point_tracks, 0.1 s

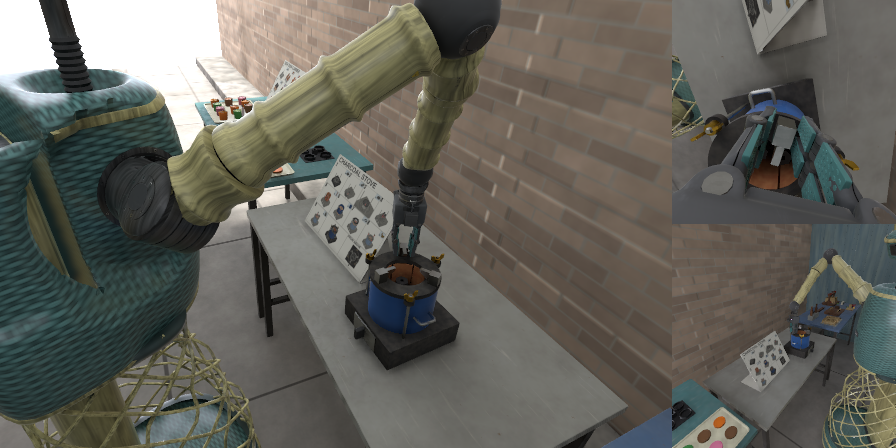R 187 60 1140, -3 84 54, 100 5 -1, 32. Base. Camera 892, 3 -84 -54
0: (408.3, 207.2, 1.076)
1: (393.3, 244.4, 1.141)
2: (412.2, 245.3, 1.140)
base: (0.000, 0.000, 0.000)

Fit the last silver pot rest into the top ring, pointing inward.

0: (408.8, 202.1, 1.067)
1: (393.7, 239.9, 1.132)
2: (412.7, 240.8, 1.131)
